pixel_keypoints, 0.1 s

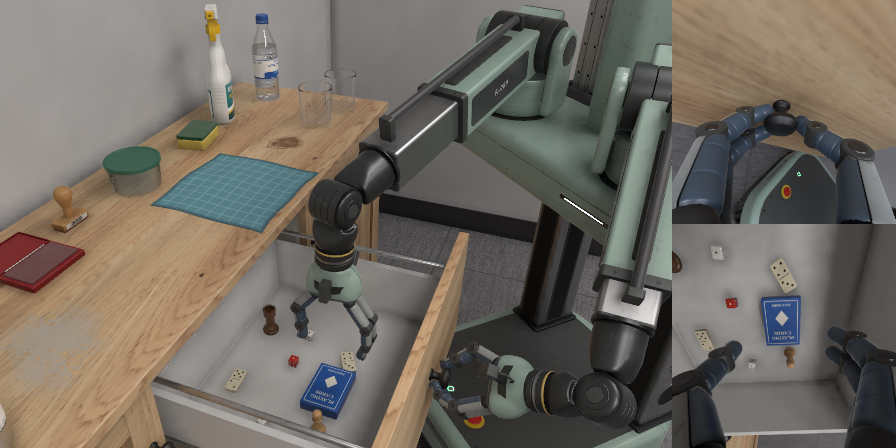R -5 186 942, -2 88 48, 93 19 -31, 89, tips 0 -54 146, 12 53 147, -12 53 147. L 173 242 916, -70 6 71, 33 -86 40, 20, tips 0 19 144, 12 -19 146, -12 -19 146. Camera 788, -1 -84 -55

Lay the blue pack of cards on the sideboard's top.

R497578500465656501529682499t500500500i500501500m500501500 L680743497612716494608739500t500470484i500524489m500524490
